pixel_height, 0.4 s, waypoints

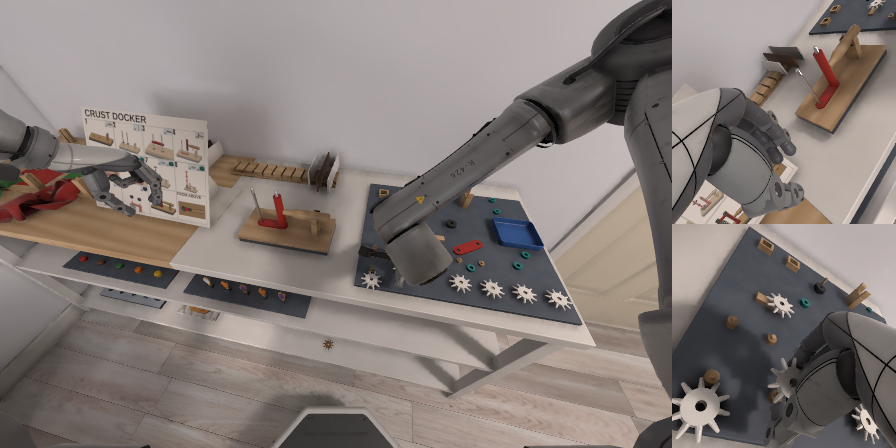R 161 502 325, 0 100 0, 44 0 90, 10, tips 16 29 122, 19 63 123, 7 47 73, -11 44 65. L -404 329 377, 0 100 0, -63 0 -78, 30, tips 15 -28 135, 26 -74 136, 7 -74 135, -11 -44 71. Base. Head 0 46. Camera 532, 0 72 70, 100 0 0

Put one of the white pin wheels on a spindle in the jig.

R402268041500499500496t500503499i500498499m500500500r500500500 L140203203499501500499t500500500r500500500 B500500500 E500500
